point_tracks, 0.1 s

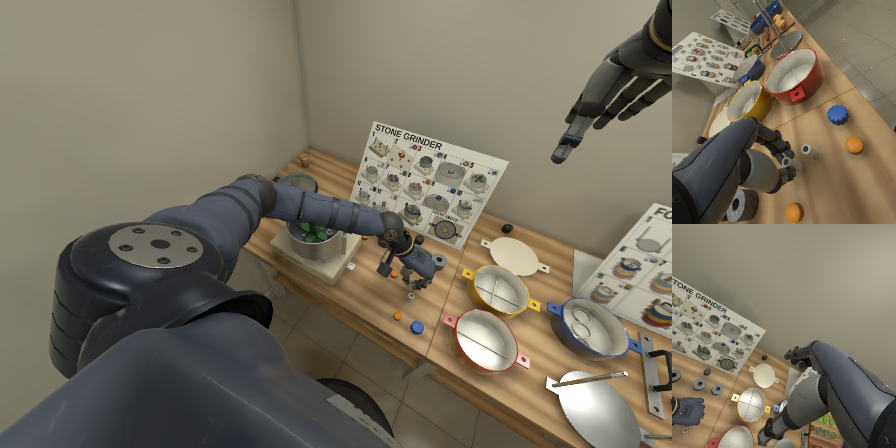R 319 -123 342, 0 62 78, 64 -60 48, 96, tips 15 -12 123, 21 106 124, 4 106 125, -13 107 122, -28 104 102. L 217 166 715, 0 62 78, -94 -27 22, 7, tips 15 -36 125, 24 -58 125, 7 -58 126, -10 -41 58, -21 -41 52. Base. Head 40 52. Camera 709, 0 -62 -78
0: (658.7, 23.1, 0.248)
1: (560.5, 152.8, 0.314)
2: (577.5, 116.0, 0.369)
3: (0.015, -0.012, 0.123)
4: (0.021, 0.106, 0.124)
5: (0.004, 0.106, 0.125)
6: (-0.013, 0.107, 0.122)
7: (-0.028, 0.104, 0.102)
10: (422.5, 260.1, 0.621)
11: (406.4, 280.0, 0.717)
12: (415.9, 283.0, 0.712)
13: (0.015, -0.036, 0.125)
14: (0.024, -0.058, 0.125)
15: (0.007, -0.058, 0.126)
16: (-0.010, -0.041, 0.058)
17: (-0.021, -0.041, 0.052)
base: (0.000, 0.000, 0.000)
head: (0.698, 0.900)

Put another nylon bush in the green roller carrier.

0: (658.4, 23.0, 0.248)
1: (560.3, 152.7, 0.314)
2: (577.3, 115.9, 0.369)
10: (424.8, 254.1, 0.600)
11: (409.1, 275.8, 0.696)
12: (416.4, 278.1, 0.692)
13: (0.016, -0.045, 0.122)
14: (0.023, -0.054, 0.125)
15: (0.006, -0.052, 0.124)
16: (-0.010, -0.042, 0.057)
head: (0.697, 0.900)
